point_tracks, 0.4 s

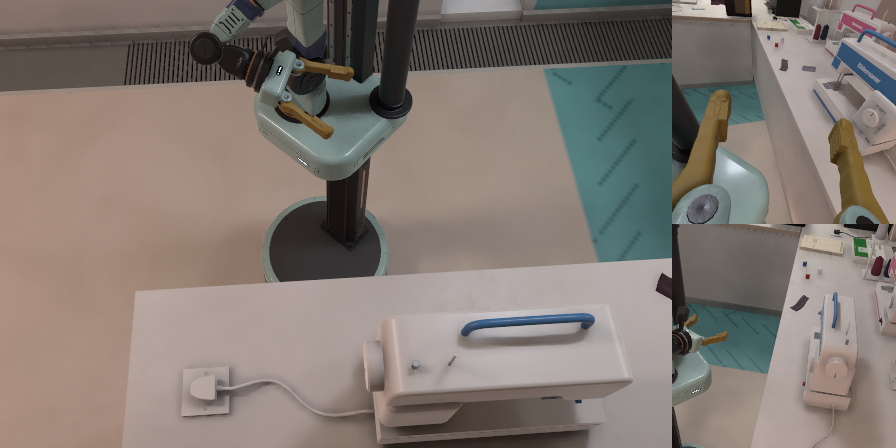R 0 -203 1021, 92 36 15, -29 90 -32, 100. Camera 1164, 0 -45 -89
0: (267.2, 73.0, 1.003)
1: (345.2, 71.7, 1.041)
2: (324.0, 131.9, 1.002)

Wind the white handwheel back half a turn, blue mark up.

0: (267.4, 76.0, 1.005)
1: (345.7, 74.6, 1.040)
2: (323.5, 135.4, 1.003)
